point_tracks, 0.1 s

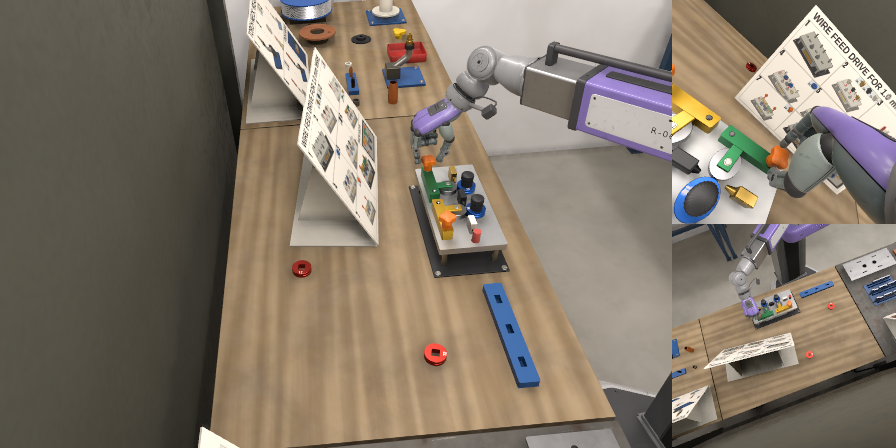R 202 -145 1217, 5 74 67, -100 9 -3, 16, tips 14 22 122, 16 70 123, 7 35 80, -8 31 74, -17 32 64. Base. Camera 834, -5 -74 -67
0: (430.6, 109.0, 1.137)
1: (435.0, 156.3, 1.218)
2: (418.9, 157.6, 1.217)
3: (0.014, 0.022, 0.122)
4: (0.016, 0.070, 0.123)
5: (0.007, 0.035, 0.080)
6: (-0.008, 0.031, 0.074)
7: (-0.017, 0.032, 0.064)
base: (0.000, 0.000, 0.000)

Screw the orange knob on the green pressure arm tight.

0: (430.5, 109.0, 1.137)
1: (434.2, 156.3, 1.218)
2: (419.5, 157.5, 1.217)
3: (0.001, 0.025, 0.122)
4: (0.029, 0.067, 0.123)
